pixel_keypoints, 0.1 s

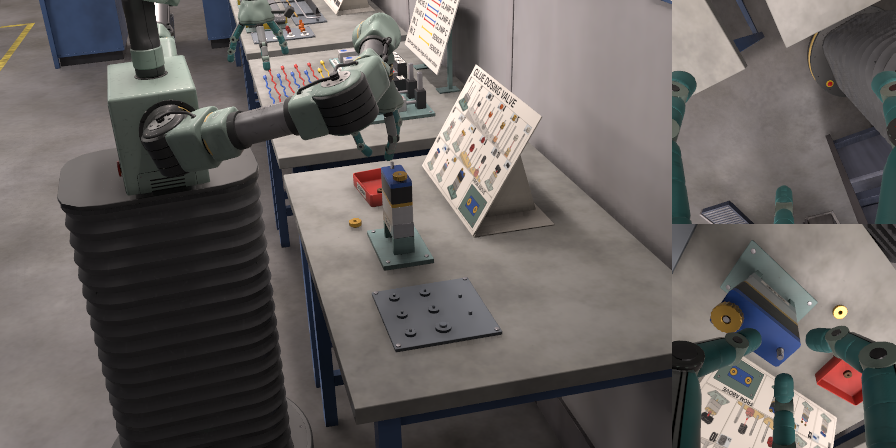R 97 -156 1685, 8 89 45, -37 -39 84, 43, tips 0 -30 146, 25 14 146, -26 15 146. L -192 -427 2057, 7 89 45, 25 42 -87, 142, tips 0 82 147, 71 -41 147, -71 -41 147. Base. Camera 864, -7 -89 -45

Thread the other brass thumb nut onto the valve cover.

R531298519547384524521376514t500500500i501500500m500500500 L419180500
